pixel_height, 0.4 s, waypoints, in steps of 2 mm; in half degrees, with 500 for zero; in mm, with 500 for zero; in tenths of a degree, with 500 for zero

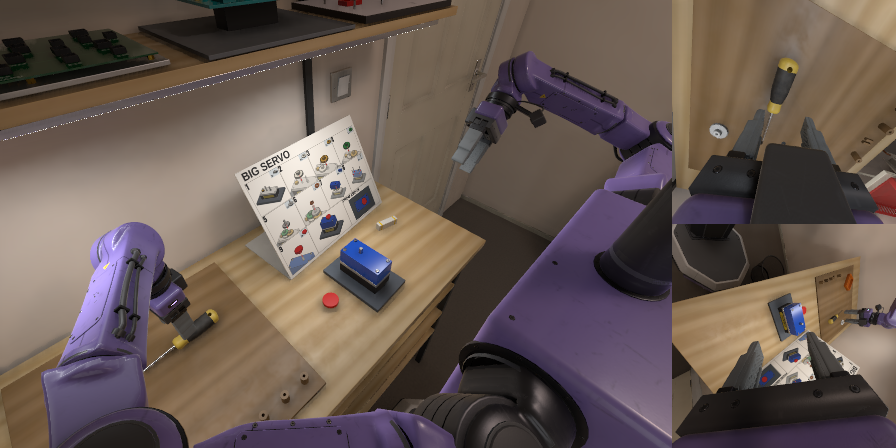R 292 376 612, -49 76 -44, -57 -65 -50, 62. L -310 563 318, 1 100 0, 84 -1 -54, 53. Base. Camera 1523, 0 68 73, 100 -1 0

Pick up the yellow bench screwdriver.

R463161573 L149336480501519501500 B500500500
